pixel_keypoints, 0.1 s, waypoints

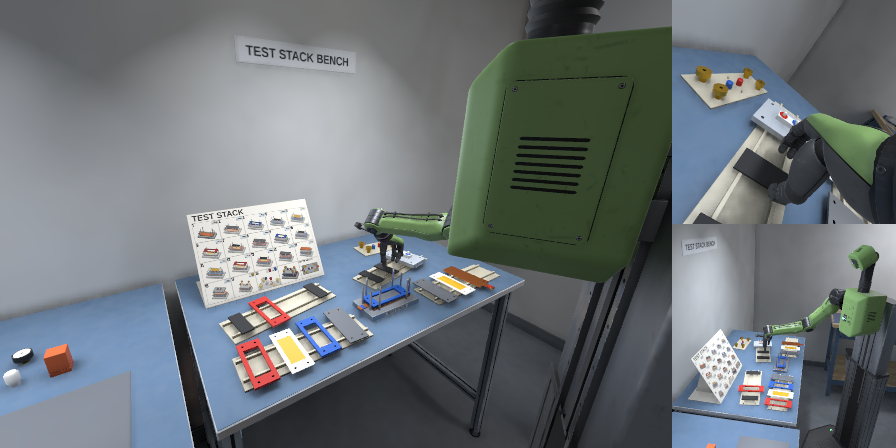R 203 142 1155, 3 94 35, 71 -27 65, 46, tips 15 16 124, 24 77 125, 6 78 125, -10 40 66. Base. Camera 559, 1 -95 -32

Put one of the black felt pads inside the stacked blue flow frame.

R552515502547562506556554499t500499500i500500500m500500500r500500500 B500500500
